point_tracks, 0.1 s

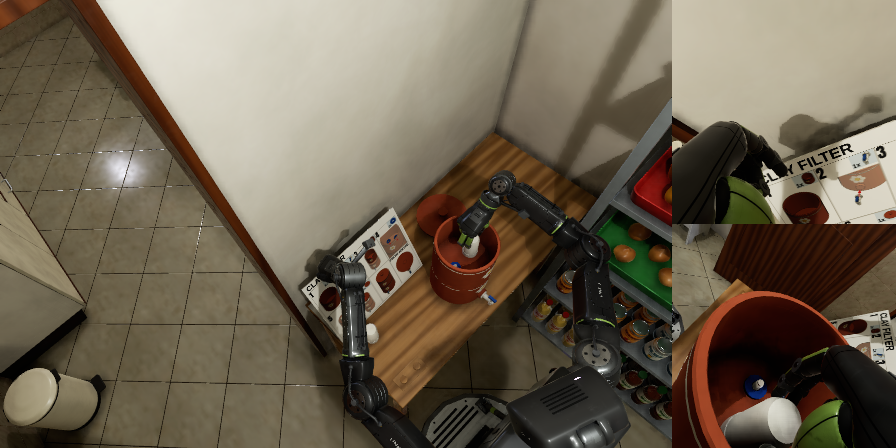R 435 47 1467, 13 47 87, -76 62 -22, 39, tips 16 18 124, 24 71 125, 7 73 125, -10 43 56, -22 41 51. L 13 147 1378, 25 39 89, 78 46 -42, 30, tips 15 -16 124, 15 -77 125, 7 -44 74, -10 -40 66, -21 -39 59. Base. Camera 1645, -13 -47 -88
0: (476.7, 220.0, 1.362)
1: (477.6, 232.2, 1.473)
2: (465.0, 243.6, 1.460)
3: (0.016, 0.018, 0.124)
4: (0.024, 0.071, 0.125)
5: (0.007, 0.073, 0.125)
6: (-0.010, 0.043, 0.056)
7: (-0.022, 0.041, 0.051)
10: (328.9, 259.2, 1.271)
11: (345.9, 276.2, 1.367)
12: (332.9, 267.9, 1.388)
13: (0.015, -0.016, 0.124)
14: (0.015, -0.077, 0.125)
15: (0.007, -0.044, 0.074)
16: (-0.010, -0.040, 0.066)
17: (-0.021, -0.039, 0.059)
base: (0.000, 0.000, 0.000)

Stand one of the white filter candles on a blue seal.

0: (476.7, 220.5, 1.363)
1: (476.0, 234.0, 1.473)
2: (466.6, 242.5, 1.463)
3: (0.017, 0.038, 0.120)
4: (0.023, 0.062, 0.123)
5: (0.006, 0.062, 0.122)
7: (-0.021, 0.041, 0.051)
10: (329.0, 259.3, 1.271)
11: (346.0, 276.2, 1.367)
12: (333.0, 267.9, 1.388)
14: (0.015, -0.078, 0.125)
16: (-0.010, -0.041, 0.065)
17: (-0.022, -0.039, 0.059)
